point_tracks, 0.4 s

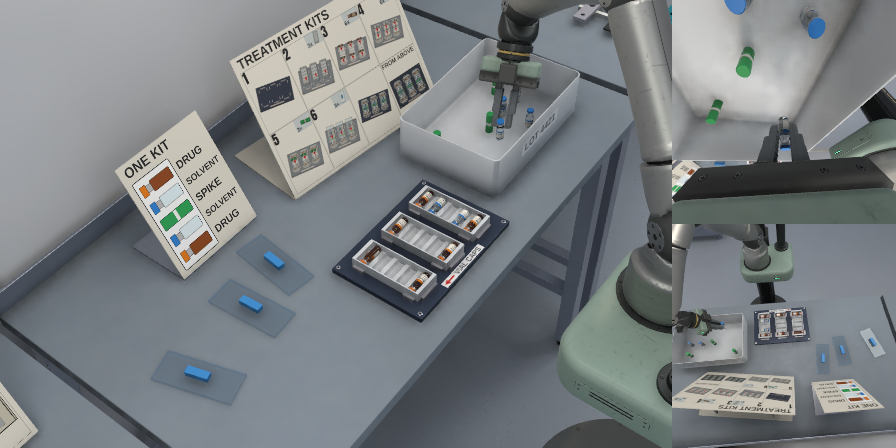R 326 -201 1851, -13 96 25, 94 20 -28, 15. Camera 1312, -6 -69 -72
0: (511.8, 58.8, 1.821)
1: (492.4, 118.7, 1.856)
2: (509.8, 121.7, 1.846)

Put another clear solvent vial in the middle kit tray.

0: (486.4, 68.6, 1.691)
1: (478.5, 122.5, 1.775)
2: (494.1, 125.5, 1.762)
